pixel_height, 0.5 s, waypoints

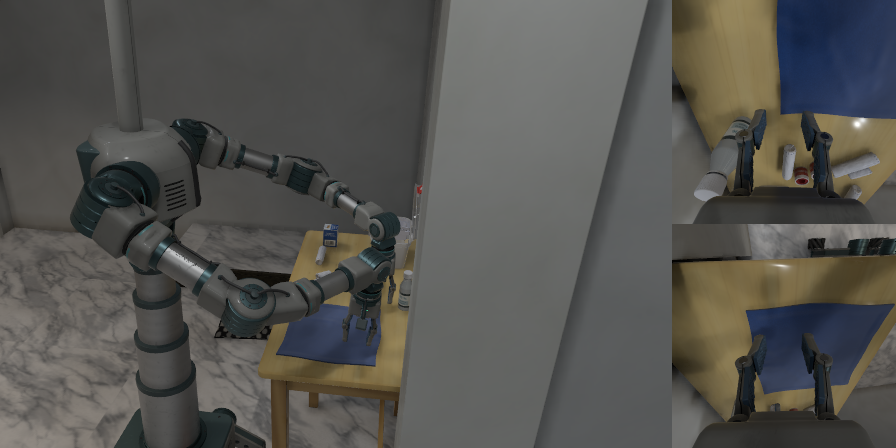R 83 839 1124, -11 99 11, -99 -12 9, 46. L 152 847 1321, 1 100 0, -99 1 13, 46. Base. Camera 909, 2 43 90, 100 -4 0

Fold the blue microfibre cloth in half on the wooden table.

R373339063487504488500 L379296062 B500500500
